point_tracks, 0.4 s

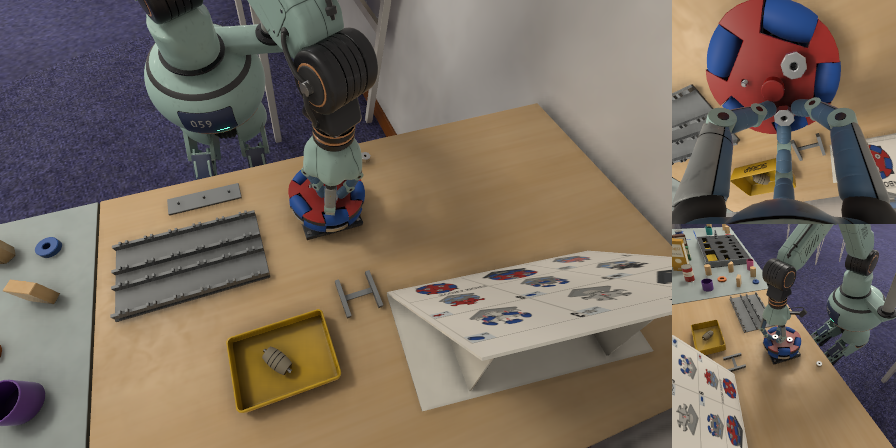R -8 -50 587, -3 50 87, 83 49 -25, 22, tips 0 -19 146, 17 8 146, -16 10 146. Base. Camera 572, 3 -50 -86
0: (332.0, 150.2, 0.483)
1: (321.2, 190.3, 0.593)
2: (340.2, 201.0, 0.582)
3: (0.000, -0.019, 0.146)
4: (0.017, 0.008, 0.146)
5: (-0.016, 0.010, 0.146)
base: (0.000, 0.000, 0.000)

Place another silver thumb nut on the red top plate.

0: (332.1, 145.9, 0.475)
1: (321.2, 187.6, 0.584)
2: (340.4, 198.1, 0.574)
3: (0.000, -0.018, 0.146)
4: (0.015, 0.009, 0.146)
5: (-0.016, 0.009, 0.146)
